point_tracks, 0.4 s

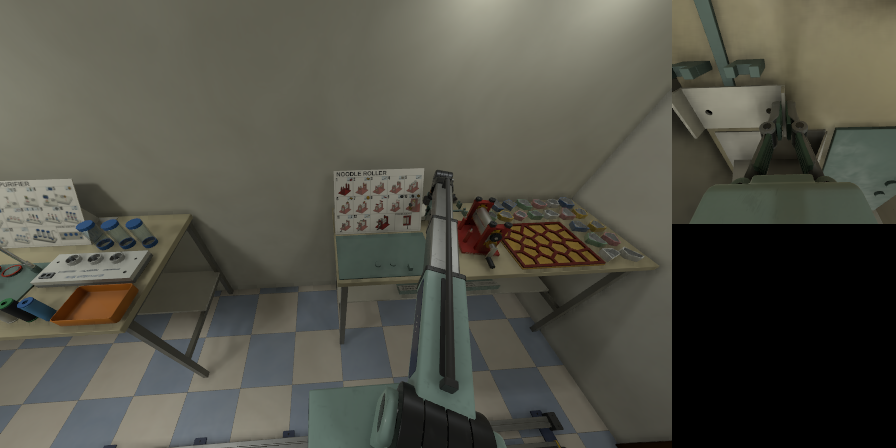R 467 -36 1147, 0 72 70, 7 69 -72, 3. Base. Camera 791, 0 -72 -69
0: (433.8, 197.2, 1.064)
1: (425.7, 214.4, 1.155)
2: (427.3, 217.5, 1.139)
base: (0.000, 0.000, 0.000)

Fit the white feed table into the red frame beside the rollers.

0: (434.0, 196.5, 1.061)
1: (426.0, 214.1, 1.152)
2: (427.5, 216.7, 1.137)
